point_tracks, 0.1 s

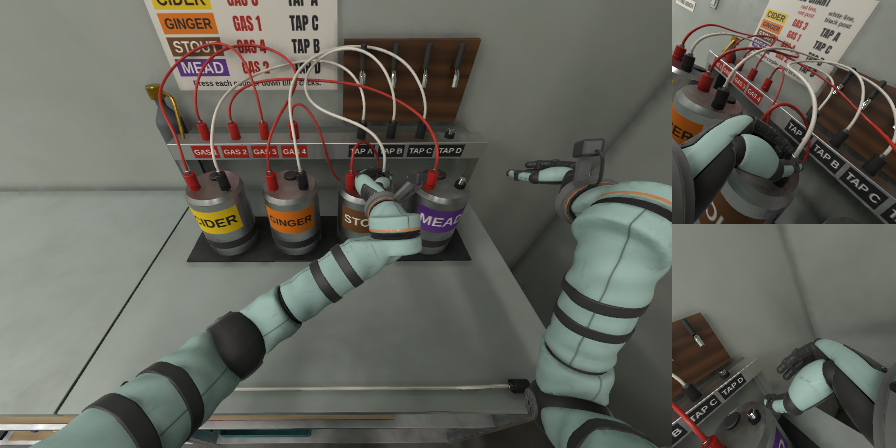R 327 -93 433, -38 -32 87, 91 -29 29, 31, tips 13 17 105, 17 61 105, 3 61 105. L 101 -108 541, 52 -43 74, 85 37 -38, 14, tips 17 -28 105, 18 -50 105, 4 -61 105. Base. Head 0 32. Camera 536, 0 -72 -70
0: (616.1, 181.4, 0.329)
1: (512.0, 172.9, 0.425)
2: (532.4, 166.3, 0.440)
3: (0.013, 0.017, 0.105)
4: (0.017, 0.061, 0.105)
5: (0.003, 0.061, 0.105)
10: (356.2, 192.4, 0.452)
11: (388.7, 175.9, 0.534)
12: (374.2, 171.4, 0.547)
13: (0.017, -0.028, 0.105)
14: (0.018, -0.050, 0.105)
15: (0.004, -0.061, 0.105)
base: (0.000, 0.000, 0.000)
head: (-0.001, 0.557)

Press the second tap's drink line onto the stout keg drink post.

0: (616.4, 181.3, 0.328)
1: (512.2, 172.7, 0.425)
2: (532.5, 166.2, 0.440)
3: (0.012, 0.017, 0.105)
5: (0.003, 0.062, 0.105)
10: (355.7, 193.0, 0.454)
11: (387.8, 176.6, 0.537)
12: (374.1, 172.2, 0.549)
13: (0.010, -0.030, 0.104)
14: (0.018, -0.048, 0.104)
15: (0.003, -0.063, 0.105)
head: (-0.002, 0.558)
